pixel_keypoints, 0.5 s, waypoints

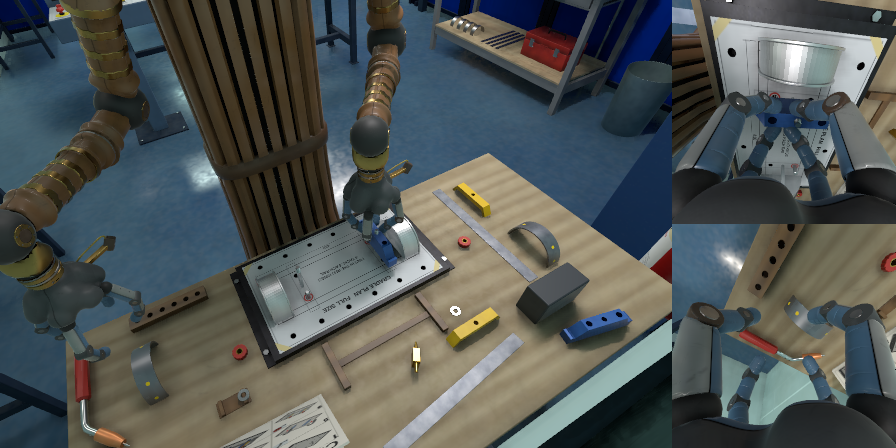R -472 205 741, 6 66 75, 32 70 -64, 95, tips 0 -57 179, 57 0 178, 1 58 178, -57 0 179. L 94 10 942, 9 66 74, 98 8 -19, 27, tips 0 24 176, 23 6 176, -3 -23 176, -21 -8 175. Base. Camera 813, -6 -66 -75

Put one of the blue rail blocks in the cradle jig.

R234603500272615498267685503i500500500m500500500r500500500 L534460509541510510529508507t499485492i479486488m507521488r523516486 B500500500
